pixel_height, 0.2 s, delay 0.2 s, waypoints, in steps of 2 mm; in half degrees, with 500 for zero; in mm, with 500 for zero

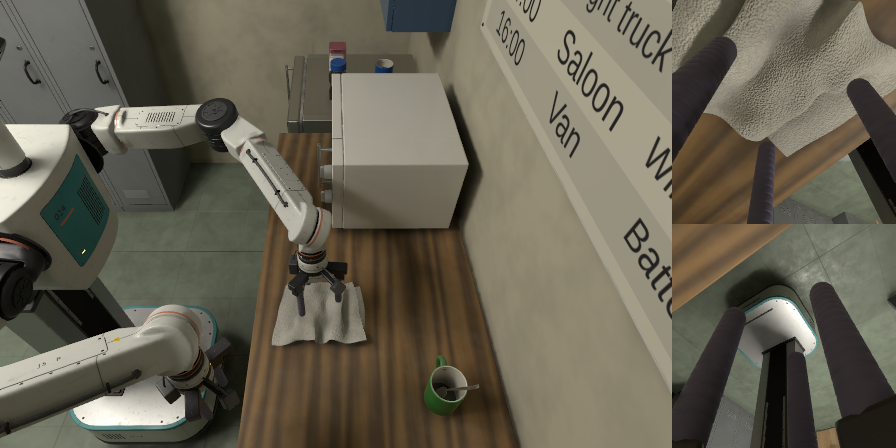R -248 831 284, 0 100 0, 26 0 -96, 58. L -46 910 551, 3 99 -11, -58 -7 -81, 95. Camera 1842, 0 75 66, 100 0 0

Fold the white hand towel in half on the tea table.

R206394506501499499500 L316290466503484502495
